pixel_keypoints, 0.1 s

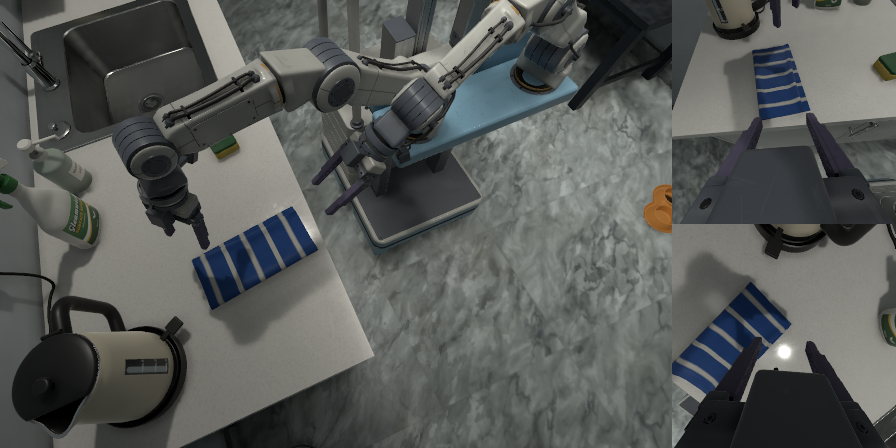R -290 25 660, -15 52 84, -94 -35 5, 64. L -23 -60 682, -63 54 56, -39 -84 38, 64. Camera 1630, -5 -39 -92

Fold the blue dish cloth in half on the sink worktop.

R338455471374521475334499476 L538393469488430473507481473
